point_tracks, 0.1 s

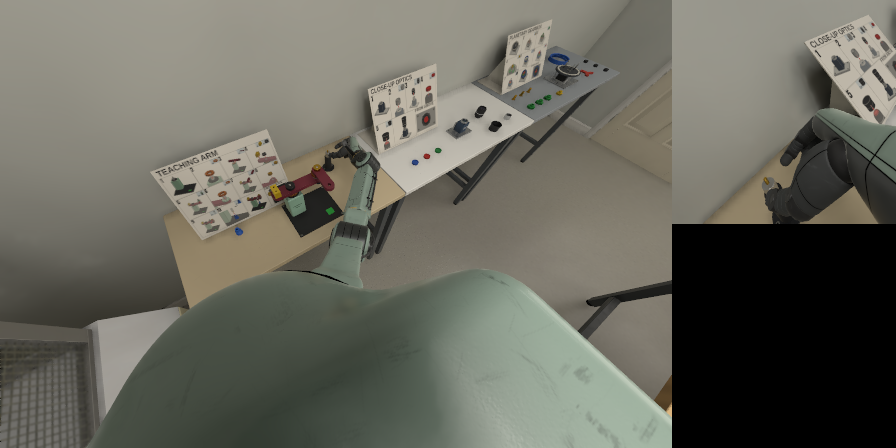R -5 -328 1003, -73 -4 69, 46 -77 44, 22, tips 19 28 149, 20 85 150, 8 52 89, -13 48 80. Base. Head -34 60. Camera 830, 0 -50 -87
0: (354.9, 144.4, 0.921)
1: (331.7, 152.7, 0.994)
2: (336.0, 146.9, 1.012)
3: (0.019, 0.028, 0.149)
4: (0.020, 0.085, 0.150)
5: (0.008, 0.052, 0.089)
6: (-0.013, 0.048, 0.080)
base: (0.000, 0.000, 0.000)
head: (-0.595, 1.049)

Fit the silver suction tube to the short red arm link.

0: (352.7, 145.2, 0.930)
1: (329.9, 153.5, 1.003)
2: (334.2, 147.7, 1.022)
3: (0.020, 0.028, 0.149)
5: (0.008, 0.052, 0.090)
head: (-0.592, 1.049)
